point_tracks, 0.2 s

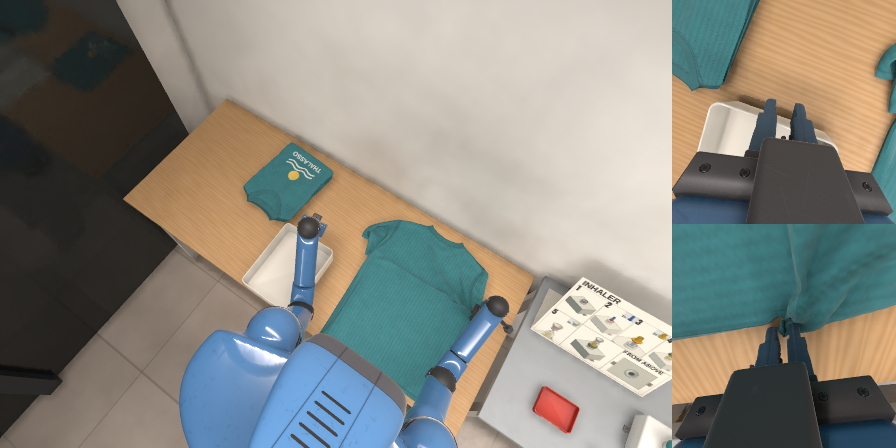R 551 375 1546, 1 42 91, 54 -77 35, 13. L -79 1 1559, 6 -5 100, 90 44 -3, 20. Base. Camera 2388, 0 -42 -91
0: (486.1, 312.1, 1.437)
1: (474.0, 322.3, 1.540)
2: (477.4, 315.2, 1.551)
10: (311.3, 225.1, 1.439)
11: (319.5, 225.5, 1.558)
12: (310.5, 221.1, 1.560)
base: (0.000, 0.000, 0.000)

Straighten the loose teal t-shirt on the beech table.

0: (486.0, 312.1, 1.437)
1: (473.2, 323.7, 1.538)
2: (478.1, 313.8, 1.554)
10: (311.3, 225.1, 1.439)
11: (319.5, 225.5, 1.558)
12: (310.5, 221.1, 1.559)
